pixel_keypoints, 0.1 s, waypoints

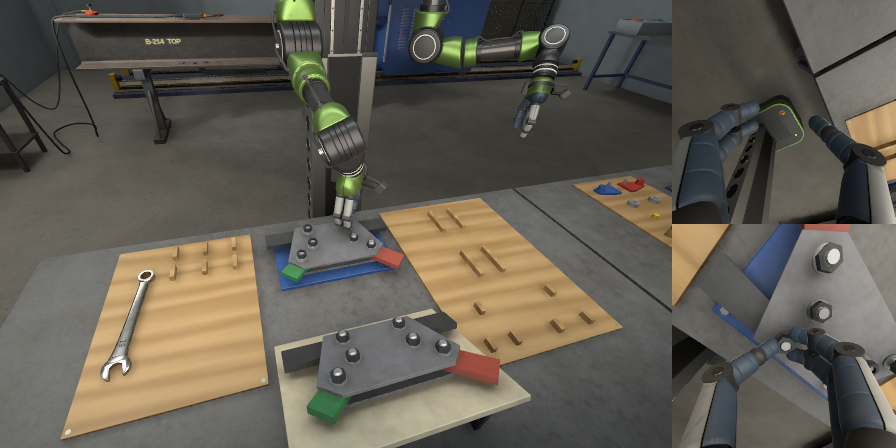R 29 -7 778, -4 82 57, -38 51 -77, 7, tips 0 -13 143, 12 14 145, -12 9 143. L 577 -295 982, -4 77 64, -30 60 -74, 55, tips 0 37 146, 12 -35 146, -12 -36 146. Base. Camera 537, 4 -77 -63

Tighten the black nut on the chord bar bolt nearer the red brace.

R515428494514492489508495505t500531480i500472484m500479489 L701297500685365497682350504i500500500m500500500 B500500500
